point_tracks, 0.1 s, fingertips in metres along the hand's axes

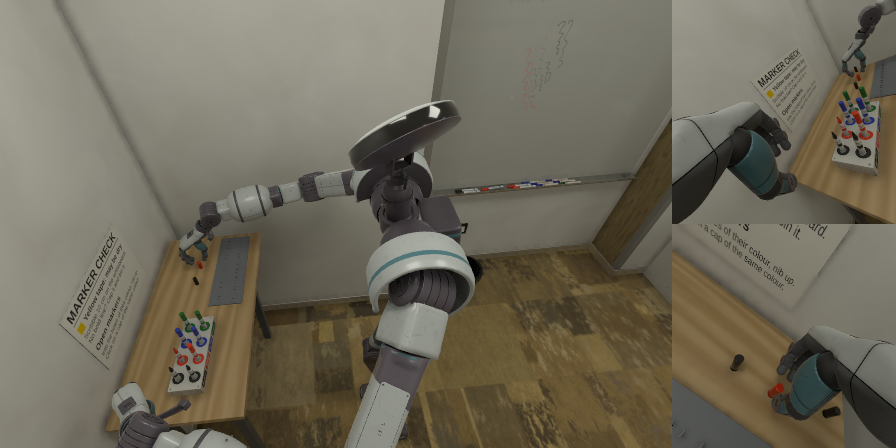R -616 155 1612, 5 72 69, -98 17 -10, 33, tips 22 33 154, 34 86 155, 9 85 155. L -523 498 978, -20 58 79, 74 62 -27, 40, tips 21 -28 153, 34 -88 154, 9 -88 154. Base. Camera 2056, -5 -72 -69
0: (187.8, 239.2, 1.530)
1: (202.8, 256.8, 1.615)
2: (190.7, 258.9, 1.610)
3 thumb: (0.022, 0.033, 0.154)
4 index: (0.034, 0.086, 0.155)
5 middle: (0.009, 0.085, 0.155)
10: (130.2, 398.6, 0.883)
11: (148.0, 415.7, 0.970)
12: (134.8, 399.1, 0.986)
13 thumb: (0.021, -0.028, 0.153)
14 index: (0.034, -0.088, 0.154)
15 middle: (0.009, -0.088, 0.154)
base: (0.000, 0.000, 0.000)

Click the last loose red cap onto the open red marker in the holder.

0: (189.2, 242.2, 1.543)
1: (202.8, 259.7, 1.628)
2: (192.9, 261.4, 1.623)
3 thumb: (0.022, 0.038, 0.154)
4 index: (0.034, 0.081, 0.155)
5 middle: (0.009, 0.079, 0.155)
10: (130.1, 398.5, 0.883)
11: (147.9, 415.7, 0.970)
12: (134.6, 399.0, 0.986)
14 index: (0.034, -0.088, 0.155)
15 middle: (0.009, -0.087, 0.154)
